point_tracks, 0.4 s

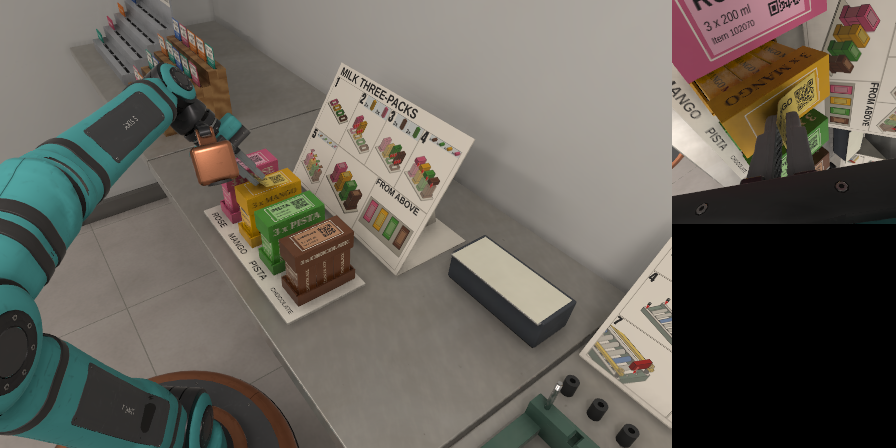R -160 -95 951, 62 59 51, 69 -73 1, 7. Base. Camera 694, 0 -77 -64
0: (208.7, 133.9, 0.889)
1: (249.9, 180.2, 0.951)
2: (259.1, 170.5, 0.951)
base: (0.000, 0.000, 0.000)

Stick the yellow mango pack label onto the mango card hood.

0: (204.8, 134.0, 0.884)
1: (245.5, 181.6, 0.945)
2: (255.4, 171.3, 0.946)
